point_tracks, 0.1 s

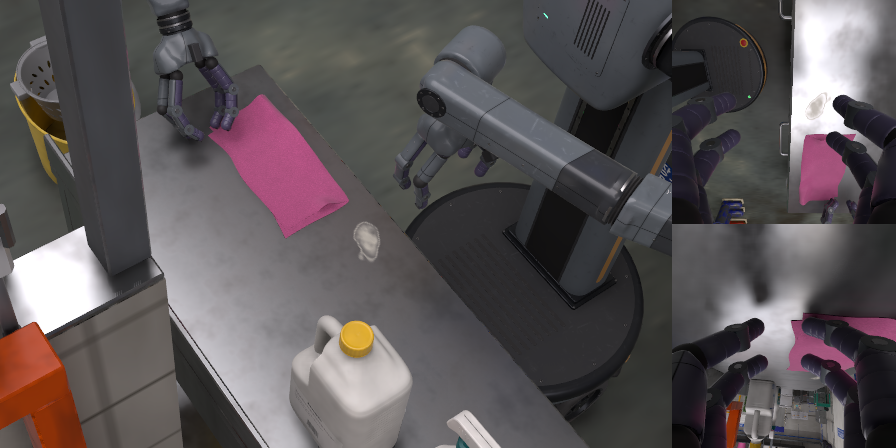R -235 -177 2025, 25 91 32, 80 -38 46, 38, tips 22 -29 176, 22 28 176, -22 28 176, -22 -28 176. L 172 -79 1790, -7 57 82, -82 43 -37, 99, tips 22 59 176, 22 -59 176, -22 -59 176, -22 59 176. Camera 2453, 7 -57 -82
0: (185.8, 61.3, 1.986)
1: (191.4, 130.5, 2.012)
2: (218.8, 119.6, 2.038)
3: (0.022, -0.029, 0.176)
4: (0.022, 0.028, 0.176)
5: (-0.022, 0.028, 0.176)
6: (-0.022, -0.028, 0.176)
10: (454.2, 125.7, 1.692)
11: (412.7, 189.4, 1.768)
12: (471.6, 158.3, 1.812)
13: (0.022, 0.059, 0.176)
14: (0.022, -0.059, 0.176)
15: (-0.022, -0.059, 0.176)
16: (-0.022, 0.059, 0.176)

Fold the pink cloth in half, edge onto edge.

0: (186.8, 63.3, 1.988)
1: (191.7, 132.7, 2.013)
2: (220.1, 121.5, 2.040)
4: (0.022, 0.030, 0.176)
6: (-0.022, -0.029, 0.176)
10: (453.9, 125.8, 1.692)
11: (412.3, 189.5, 1.768)
12: (471.4, 158.2, 1.812)
